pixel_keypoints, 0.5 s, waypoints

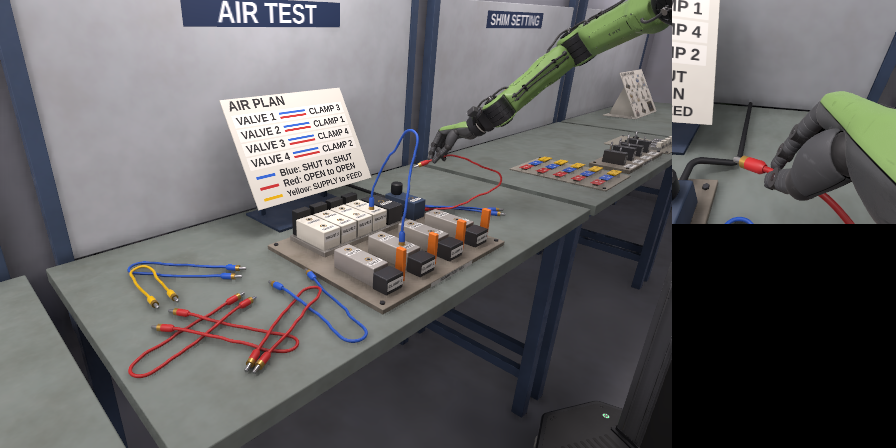R 300 -197 1374, -46 84 27, -41 -48 78, 0, tips 21 41 125, 21 59 127, 6 33 91, -10 41 108. Base. Camera 1361, 0 -92 -39

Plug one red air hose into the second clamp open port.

R612343500597402502592398500t499508497i500495498m500500500r499498498 B500500500
